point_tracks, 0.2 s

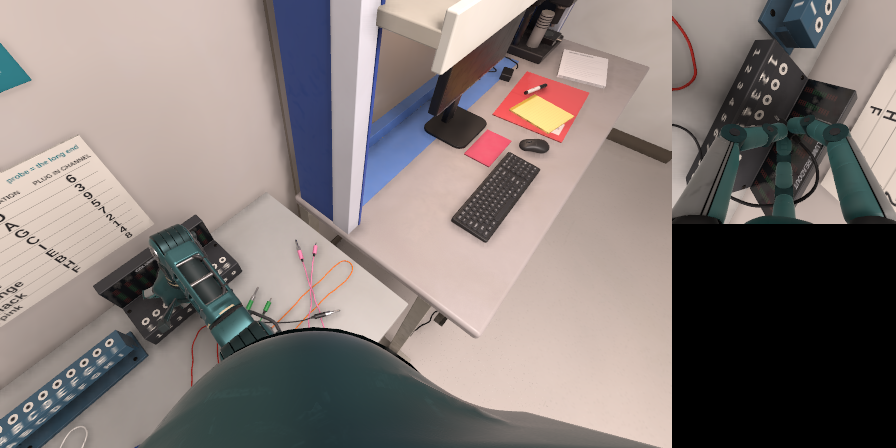R -418 167 768, -65 31 69, -59 -78 -20, 4, tips 0 -4 146, 12 7 151, -11 7 151. Base. Camera 1728, 0 -56 -83
0: (179.3, 282.3, 0.685)
1: (167.6, 294.7, 0.771)
2: (160.7, 287.4, 0.766)
3: (0.000, -0.004, 0.146)
4: (0.012, 0.007, 0.151)
5: (-0.011, 0.007, 0.151)
base: (0.000, 0.000, 0.000)

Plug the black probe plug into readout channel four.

0: (180.6, 280.9, 0.692)
1: (169.2, 292.1, 0.779)
2: (162.5, 287.0, 0.773)
4: (-0.003, -0.002, 0.142)
5: (0.004, -0.002, 0.142)
